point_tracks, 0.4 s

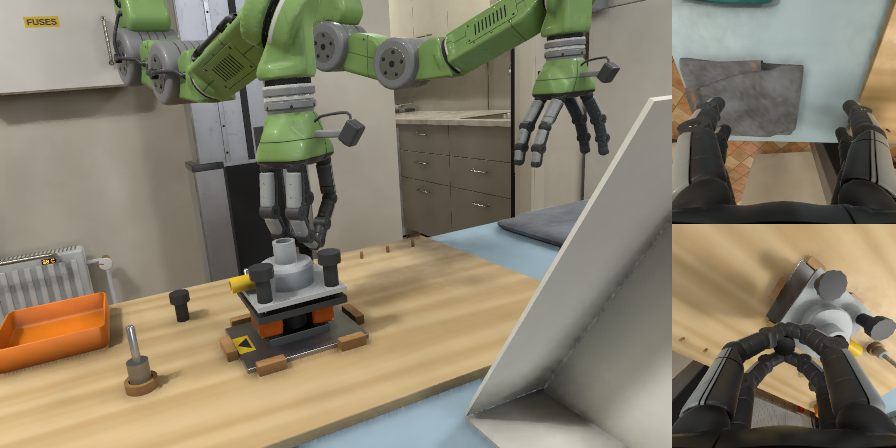R -39 15 609, 9 96 25, -50 26 -83, 0, tips 19 -3 146, 18 6 146, -18 5 145, -18 -5 146. L 376 -119 832, 9 96 25, -91 18 -38, 126, tips 18 74 147, 18 -74 147, -18 -74 147, -18 74 147. Base. Camera 280, -9 -96 -25
0: (292.7, 135.9, 0.579)
1: (307.7, 233.1, 0.618)
2: (298.7, 237.7, 0.601)
3: (0.019, -0.003, 0.146)
4: (0.018, 0.006, 0.146)
5: (-0.018, 0.005, 0.145)
6: (-0.018, -0.005, 0.146)
10: (563.0, 76.6, 0.802)
11: (527.6, 157.3, 0.805)
12: (592.6, 146.1, 0.860)
13: (0.018, 0.074, 0.147)
14: (0.018, -0.074, 0.147)
15: (-0.018, -0.074, 0.147)
16: (-0.018, 0.074, 0.147)
base: (0.000, 0.000, 0.000)

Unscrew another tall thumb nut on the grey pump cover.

0: (292.3, 134.2, 0.579)
1: (309.1, 231.8, 0.616)
2: (297.2, 236.0, 0.602)
3: (0.019, -0.008, 0.145)
4: (0.018, 0.007, 0.144)
5: (-0.018, 0.007, 0.144)
6: (-0.018, -0.007, 0.144)
10: (563.0, 76.6, 0.802)
11: (527.6, 157.4, 0.805)
12: (592.6, 146.1, 0.860)
